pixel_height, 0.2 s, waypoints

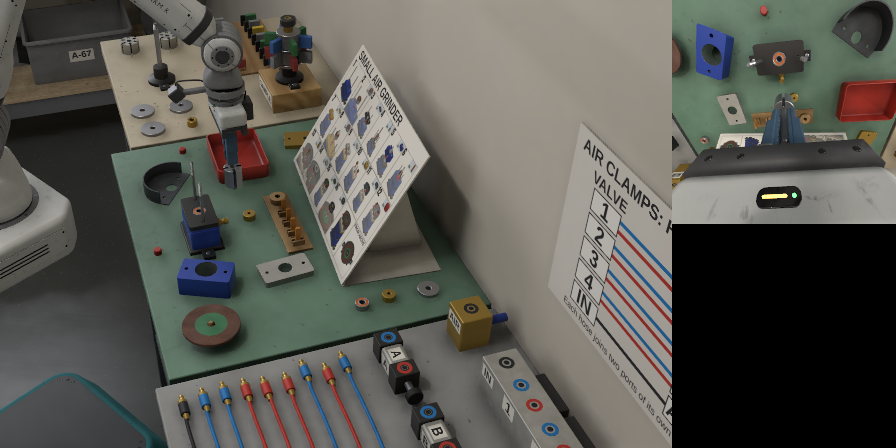R -189 953 1421, 1 100 0, -32 0 95, 10. Base. Camera 1128, 0 62 79, 100 -1 0

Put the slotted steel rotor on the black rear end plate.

R204158179500499500491 B500500500
